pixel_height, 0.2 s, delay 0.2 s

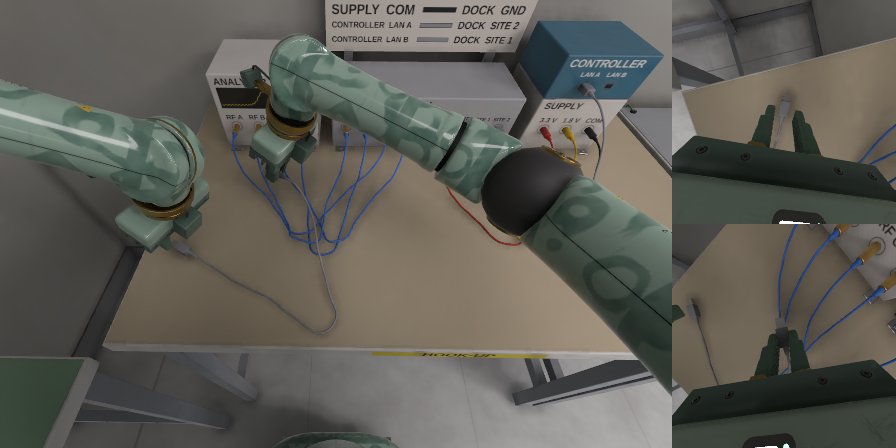R -107 384 402, -32 93 17, 49 1 87, 15. L -262 408 281, -36 92 17, 47 2 88, 26. Base. Head 0 53. Camera 470, 0 80 59, 100 0 0

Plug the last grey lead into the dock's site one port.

R278169085500500500485 L179237050501500500500 B500500500 E500499
